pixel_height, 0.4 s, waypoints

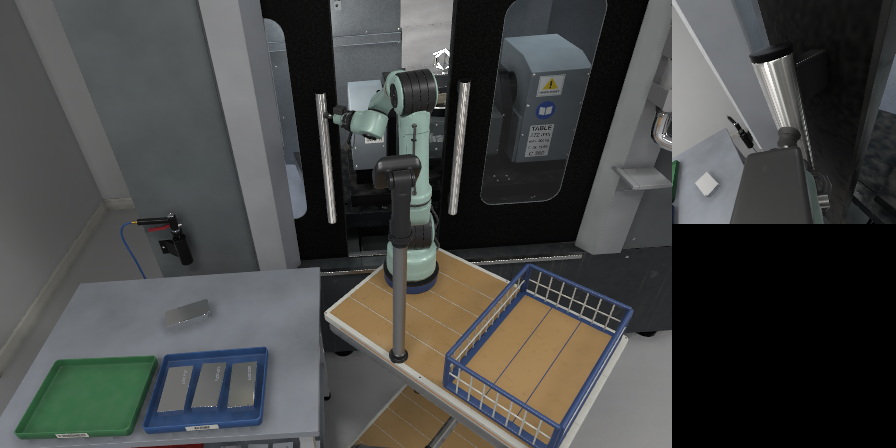R -91 646 1493, -83 0 56, 56 0 83, 40. Camera 1208, -4 60 80, 100 7 0

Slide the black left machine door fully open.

R311115561500497500500
